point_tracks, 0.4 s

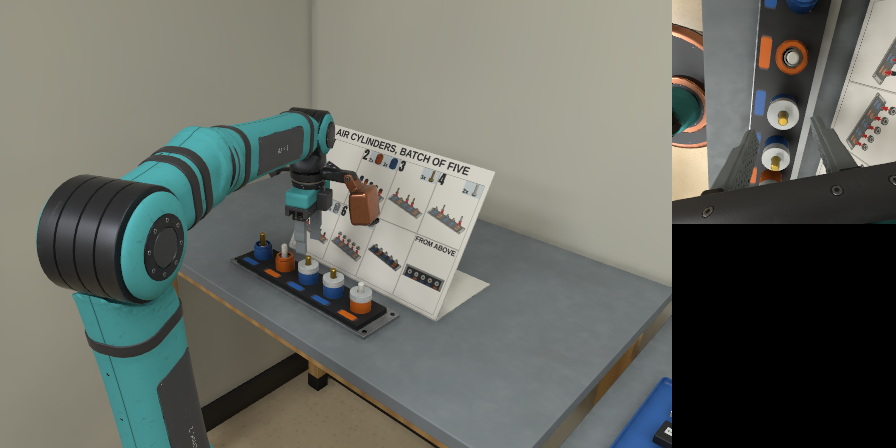R -55 32 1206, -2 90 44, 38 -40 84, 56. Base. Camera 664, 1 -90 -43
0: (307.3, 183.3, 1.153)
1: (299.3, 247.5, 1.174)
2: (315.2, 231.4, 1.237)
base: (0.000, 0.000, 0.000)

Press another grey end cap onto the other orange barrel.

0: (307.4, 183.5, 1.152)
1: (299.5, 247.7, 1.173)
2: (315.4, 231.6, 1.236)
base: (-0.012, 0.030, 0.000)
